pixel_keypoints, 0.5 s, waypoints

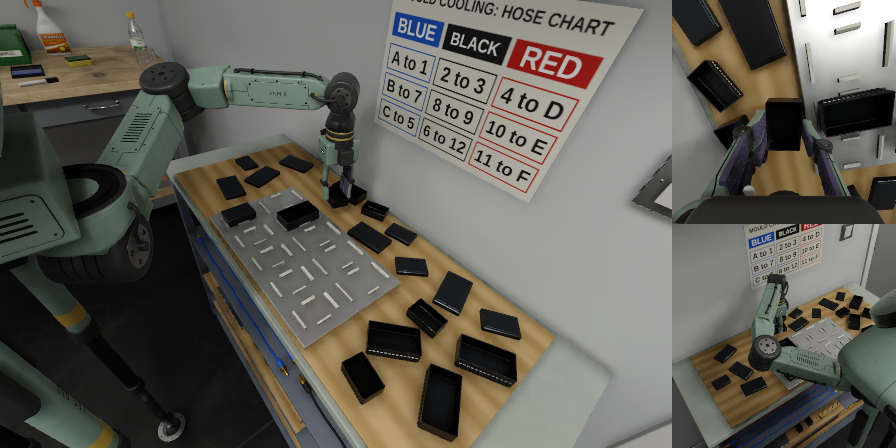R -1 -86 804, -6 75 66, -90 24 -36, 42. Base. Camera 1392, 7 -75 -65

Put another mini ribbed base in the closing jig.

R475402392485473385463468420 B500500500
